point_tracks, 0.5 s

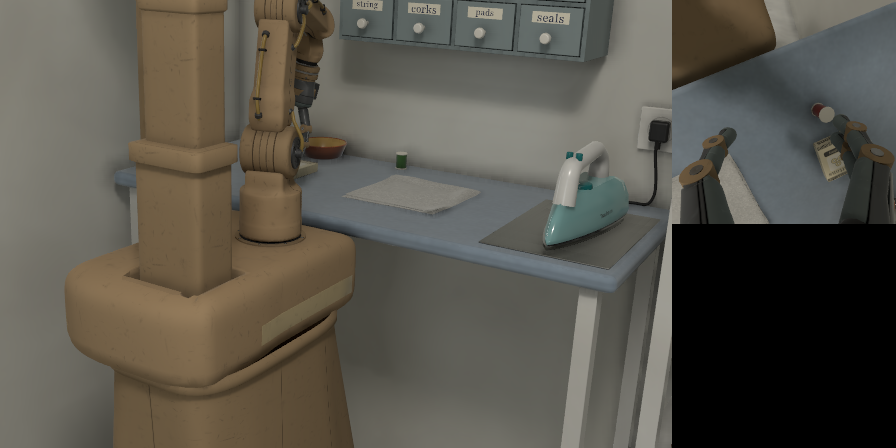R -97 -163 1744, -26 91 32, -61 -41 67, 90, tips 0 -53 123, 10 51 124, -10 51 124. Camera 472, 3 -95 -30
0: (299.9, 78.6, 1.706)
1: (301.4, 148.5, 1.707)
2: (268.5, 128.8, 1.781)
3: (0.000, -0.053, 0.123)
4: (0.010, 0.051, 0.124)
5: (-0.010, 0.051, 0.124)

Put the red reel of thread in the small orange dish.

0: (301.1, 89.9, 1.703)
1: (264.4, 145.3, 1.725)
2: (270.8, 127.5, 1.794)
3: (0.000, -0.041, 0.123)
4: (0.010, 0.032, 0.123)
5: (-0.010, 0.032, 0.123)
